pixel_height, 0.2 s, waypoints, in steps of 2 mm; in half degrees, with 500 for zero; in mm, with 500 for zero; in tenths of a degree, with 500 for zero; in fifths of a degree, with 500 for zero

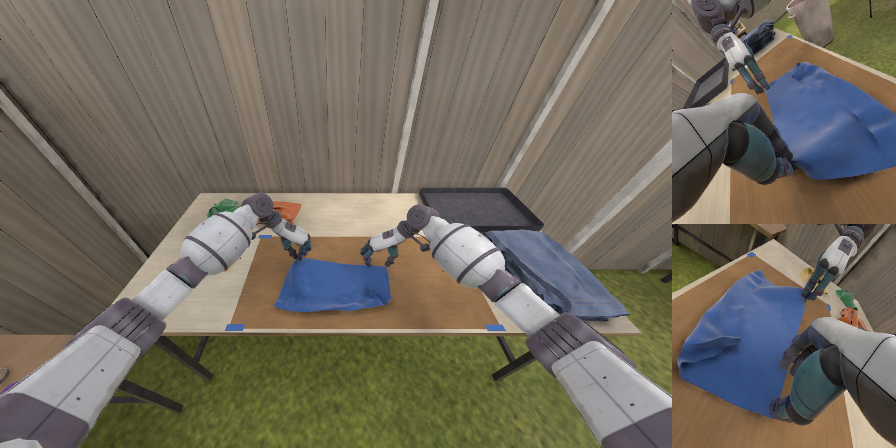R 167 699 554, -2 100 0, -99 -2 10, 49, tips 21 23 153, 30 93 154, 6 93 154. L -146 677 566, 1 100 0, -100 1 5, 0, tips 18 -45 154, 27 -63 155, 5 -62 155. Base. Head 0 42. Camera 1550, 0 67 74, 100 0 0

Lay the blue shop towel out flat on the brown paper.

R376263418500502502499t500499501i500500500m500500500 L298255436t507469488i501520492m502510495 B500500500 E500500
